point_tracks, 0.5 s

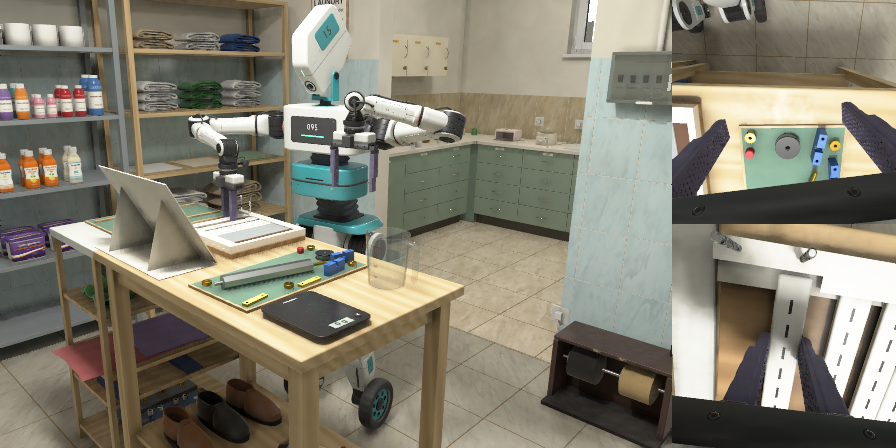R -387 -20 2083, -1 97 26, 70 19 -68, 32. L 55 -122 1797, -1 96 26, 82 16 -55, 128. Base. Camera 572, 1 -96 -26
0: (227.7, 185.0, 2.052)
1: (224.8, 216.1, 2.101)
2: (233.0, 218.7, 2.065)
10: (353.0, 146.0, 1.765)
11: (372.6, 187.0, 1.756)
12: (333.2, 181.4, 1.838)
base: (0.000, 0.000, 0.000)

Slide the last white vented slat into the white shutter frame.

0: (232.6, 186.5, 2.032)
1: (230.4, 218.1, 2.077)
2: (237.2, 220.3, 2.048)
10: (353.0, 146.0, 1.765)
11: (372.5, 187.0, 1.756)
12: (333.1, 181.4, 1.838)
